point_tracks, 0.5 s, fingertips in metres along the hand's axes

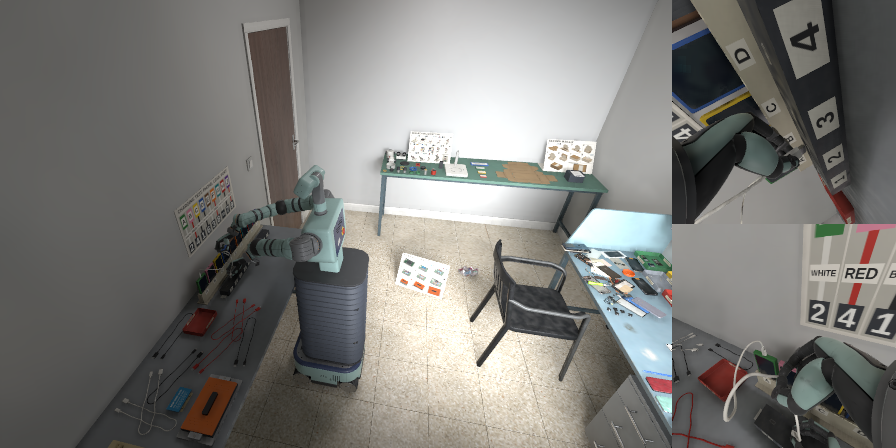R -618 159 1799, 7 98 -21, -99 9 8, 0, tips 14 34 90, 16 45 91, 5 38 54. L -609 295 1921, -24 81 -54, 97 14 -21, 2, tips 14 -32 104, 16 -46 105, 4 -46 105. Base. Camera 2147, -1 -83 -55
0: (221.4, 230.6, 1.824)
1: (223.1, 252.1, 1.798)
2: (219.5, 252.4, 1.800)
3 thumb: (0.014, 0.034, 0.090)
4 index: (0.016, 0.045, 0.091)
5 middle: (0.005, 0.038, 0.054)
10: (238.2, 255.9, 1.986)
11: (231.8, 274.1, 1.919)
12: (228.4, 273.4, 1.924)
13 thumb: (0.014, -0.032, 0.104)
14 index: (0.016, -0.046, 0.105)
15 middle: (0.004, -0.046, 0.105)
base: (0.000, 0.000, 0.000)

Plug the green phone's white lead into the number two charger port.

0: (221.4, 230.6, 1.824)
1: (223.1, 252.1, 1.798)
2: (219.5, 252.4, 1.799)
3 thumb: (0.015, 0.039, 0.089)
4 index: (0.017, 0.042, 0.090)
10: (239.0, 257.1, 1.990)
11: (232.1, 275.2, 1.924)
12: (229.0, 274.5, 1.928)
13 thumb: (0.017, -0.062, 0.087)
14 index: (0.016, -0.026, 0.095)
15 middle: (0.004, -0.036, 0.100)
